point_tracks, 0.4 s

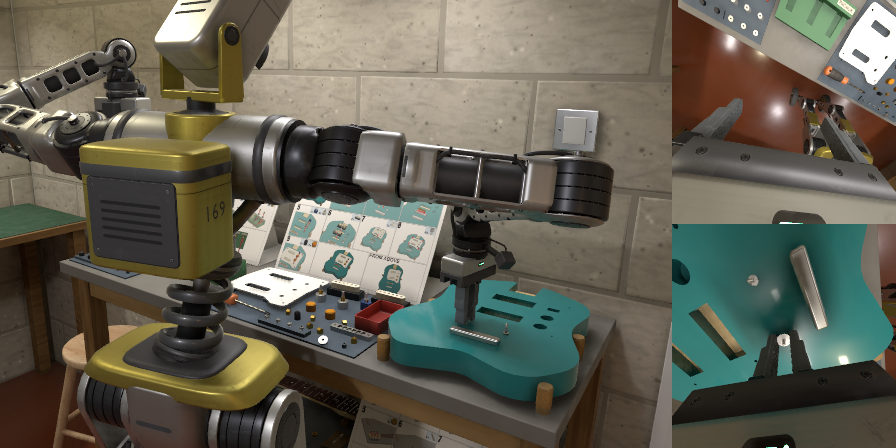R 241 169 1070, -1 97 26, -73 17 -67, 17. L -450 -149 1236, -1 97 26, 93 10 -34, 110. Base. Camera 503, 1 -97 -26
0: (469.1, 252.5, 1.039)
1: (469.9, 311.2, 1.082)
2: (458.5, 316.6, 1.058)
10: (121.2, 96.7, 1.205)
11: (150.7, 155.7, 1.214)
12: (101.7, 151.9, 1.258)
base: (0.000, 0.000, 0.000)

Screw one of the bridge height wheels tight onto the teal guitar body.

0: (469.1, 252.5, 1.039)
1: (472.3, 310.2, 1.087)
2: (456.0, 317.7, 1.053)
